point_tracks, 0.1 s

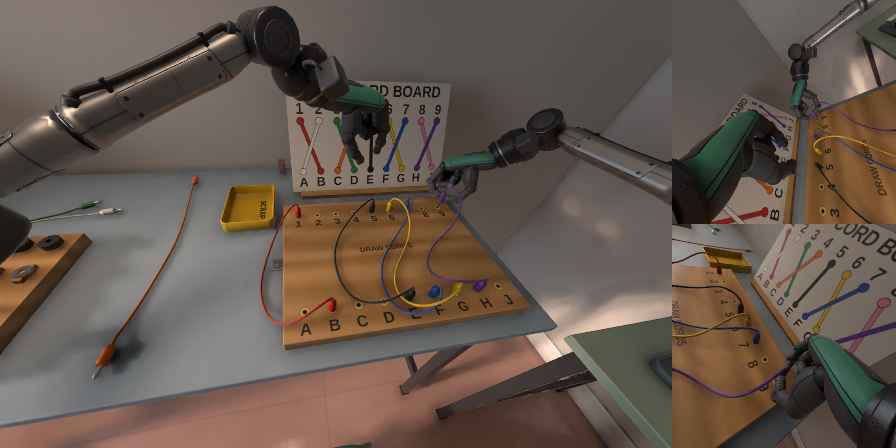R 256 -60 549, -24 82 52, -75 -50 44, 2, tips 21 33 106, 18 56 108, 6 45 62, -11 43 56, -22 42 51. L 59 -130 405, 20 59 78, -84 52 -18, 12, tips 16 -28 124, 15 -65 125, 6 -43 74, -10 -40 66, -21 -39 60. Base. Camera 1164, 6 -73 -69
0: (466.2, 150.1, 0.487)
1: (443.9, 200.6, 0.544)
2: (435.2, 196.5, 0.554)
3: (0.021, 0.033, 0.106)
4: (0.018, 0.056, 0.108)
5: (0.006, 0.045, 0.062)
6: (-0.011, 0.043, 0.056)
7: (-0.022, 0.042, 0.051)
10: (359.9, 78.2, 0.311)
11: (360.3, 155.1, 0.402)
12: (374.4, 147.1, 0.408)
13: (0.016, -0.028, 0.124)
14: (0.015, -0.065, 0.125)
15: (0.006, -0.043, 0.074)
16: (-0.010, -0.040, 0.066)
17: (-0.021, -0.039, 0.060)
base: (0.000, 0.000, 0.000)

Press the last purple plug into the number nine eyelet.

0: (465.3, 151.8, 0.490)
1: (442.7, 201.6, 0.548)
2: (435.0, 198.0, 0.557)
3: (0.022, 0.044, 0.101)
4: (0.020, 0.046, 0.102)
10: (359.9, 78.1, 0.311)
11: (360.3, 155.1, 0.402)
12: (374.4, 147.1, 0.408)
13: (0.015, -0.028, 0.124)
14: (0.015, -0.064, 0.125)
15: (0.006, -0.044, 0.074)
